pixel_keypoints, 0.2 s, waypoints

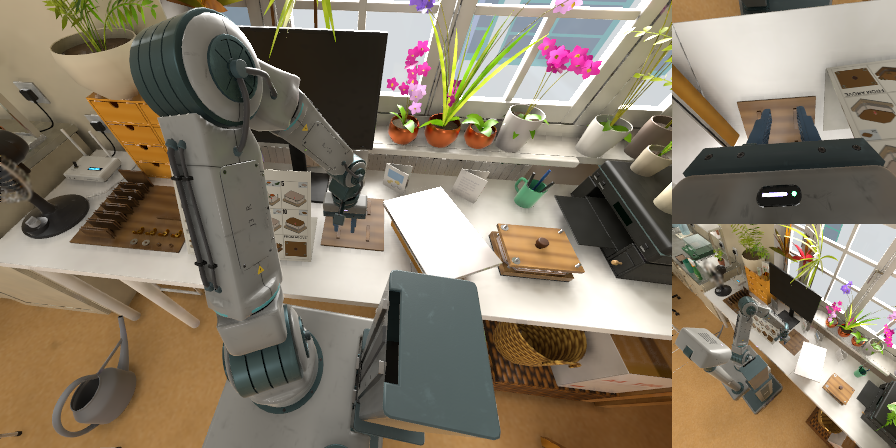R 25 10 759, 1 60 80, -99 -8 7, 36. Base. Head -80 53. Camera 773, 0 -61 -79

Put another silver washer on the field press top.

R482468490494511491475508490 B500500500
